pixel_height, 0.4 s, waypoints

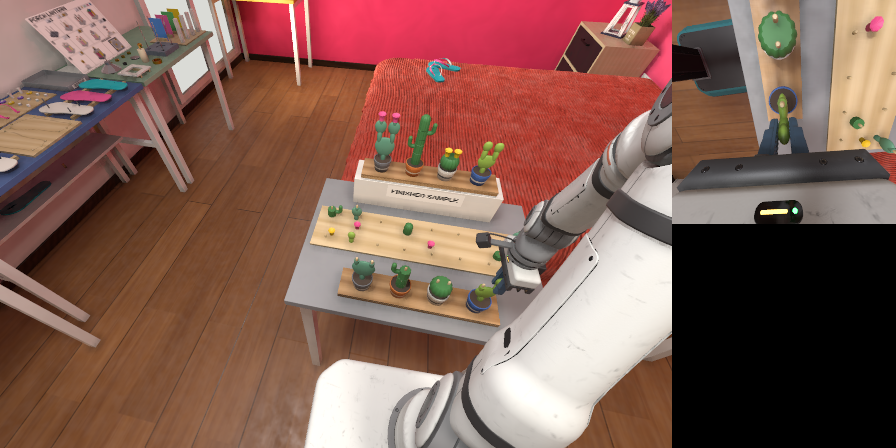R 379 621 329, 0 100 0, 21 0 98, 14. Base. Camera 752, 0 77 64, 100 0 0

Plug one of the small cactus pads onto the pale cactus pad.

R498284131500500500515 B500500500
